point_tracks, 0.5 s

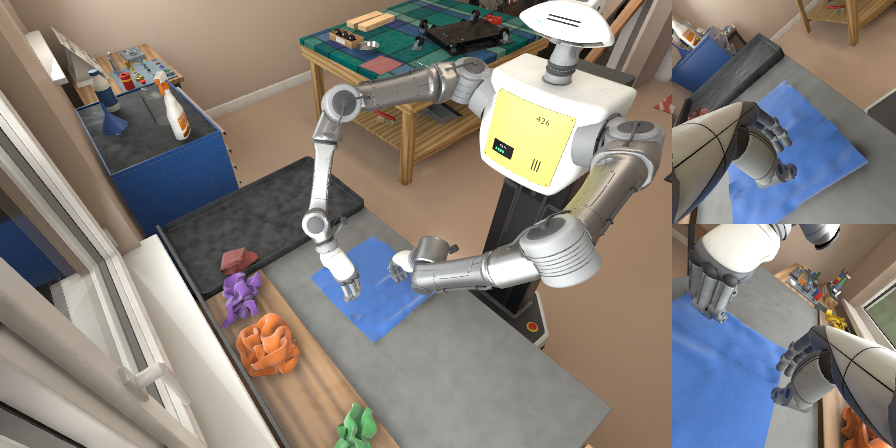R 38 193 1167, 10 71 70, 56 54 -63, 26, tips 15 30 134, 25 72 136, 7 72 135, -11 72 132. L 223 171 1191, 14 76 63, 55 47 -69, 27, tips 15 -29 134, 25 -72 135, 6 -72 135, -11 -73 131. Base. Camera 1061, -7 -69 -72
0: (344.6, 261.7, 1.083)
1: (343.3, 282.5, 1.181)
2: (352.3, 292.5, 1.152)
3: (0.015, 0.030, 0.134)
4: (0.025, 0.072, 0.136)
5: (0.007, 0.072, 0.135)
6: (-0.011, 0.072, 0.132)
10: (407.1, 250.9, 1.115)
11: (413.3, 283.5, 1.175)
12: (402.8, 274.7, 1.207)
13: (0.015, -0.029, 0.134)
14: (0.025, -0.072, 0.135)
15: (0.006, -0.072, 0.135)
16: (-0.011, -0.073, 0.131)
base: (0.000, 0.000, 0.000)

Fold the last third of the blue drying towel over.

0: (369.3, 291.7, 1.031)
1: (364.5, 309.6, 1.131)
2: (374.6, 321.3, 1.103)
3: (0.015, 0.029, 0.134)
5: (0.007, 0.073, 0.135)
10: (430.2, 252.5, 1.116)
11: (433.0, 283.5, 1.183)
12: (422.3, 274.2, 1.213)
14: (0.025, -0.071, 0.135)
16: (-0.011, -0.072, 0.131)
